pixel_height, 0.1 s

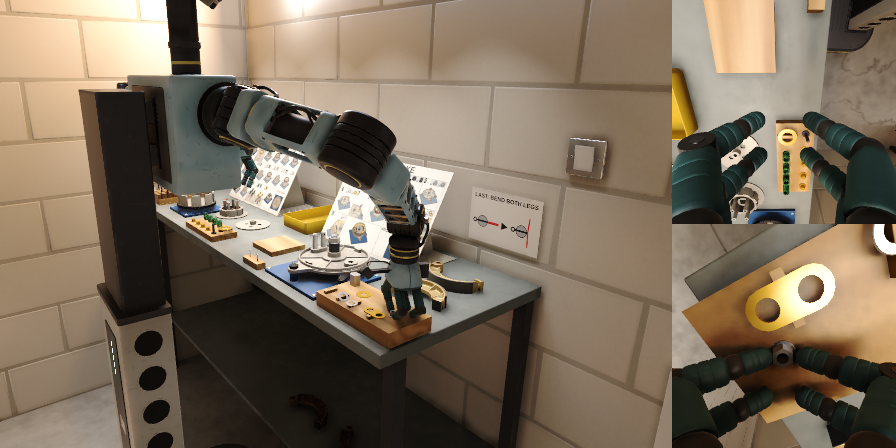R 140 498 963, 0 100 0, -20 0 98, 17, tips 19 -16 109, 19 17 109, -19 17 109, -19 -17 109. L -299 327 1525, -1 100 0, -81 0 -59, 32, tips 19 24 131, 19 -24 131, -19 -24 131, -19 23 131. Base. Camera 527, 0 29 96, 100 0 0

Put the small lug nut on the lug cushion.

R400318027500500500499t500502500i500497500m500498500r500502500 L238182200t500501500i500500500m500499500r500501500 B500500500
